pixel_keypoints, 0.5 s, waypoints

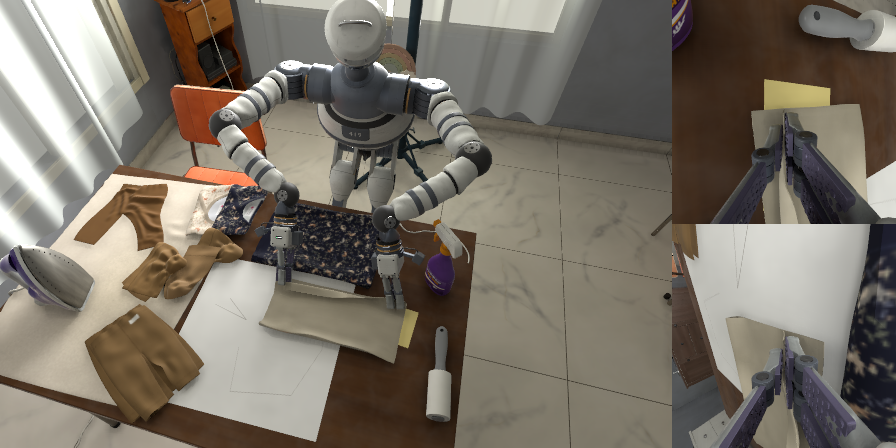R -146 151 1204, -6 99 12, 26 -10 96, 2. L 157 204 1147, 15 94 31, -32 34 -88, 2. Camera 1064, -3 -62 -78

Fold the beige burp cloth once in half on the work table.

R447521494444587496446586489 L552555497557620498558617492
